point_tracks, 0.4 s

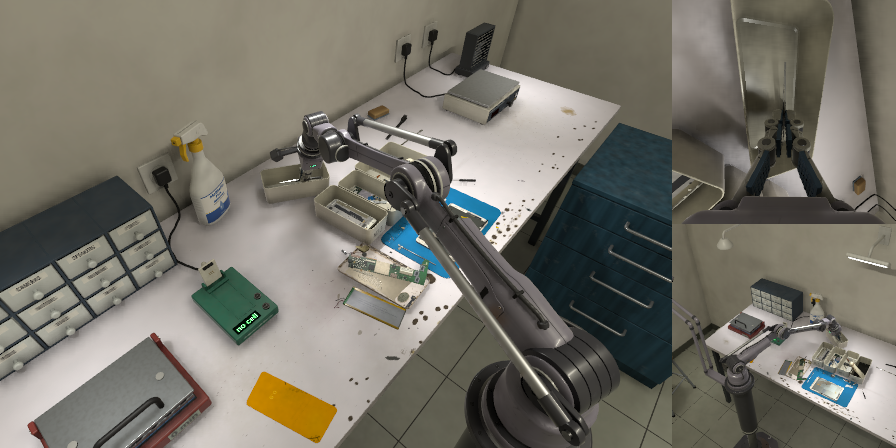R -88 -132 1142, -18 40 90, -24 -90 35, 2. Camera 757, -1 -71 -71
0: (308.6, 151.6, 1.034)
1: (304.3, 179.0, 1.138)
2: (302.6, 172.1, 1.146)

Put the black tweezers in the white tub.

0: (307.7, 153.7, 1.044)
1: (303.4, 180.3, 1.148)
2: (301.9, 174.1, 1.155)
